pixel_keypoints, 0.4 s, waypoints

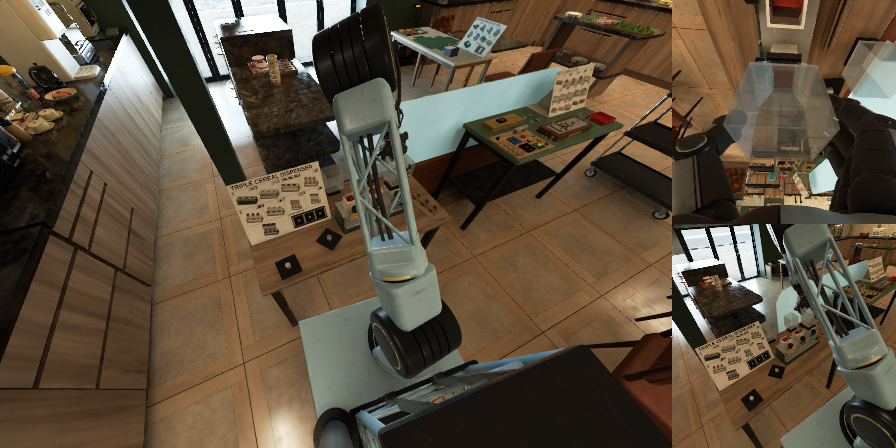R 281 -265 1011, 38 40 83, -41 -74 54, 96, tips 0 -63 176, 30 55 178, 0 56 178, -30 56 178. Base. Camera 938, 0 -60 -80

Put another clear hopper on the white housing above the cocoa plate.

R557384501569425494553398506t500492500i500513500m500513500r500512500
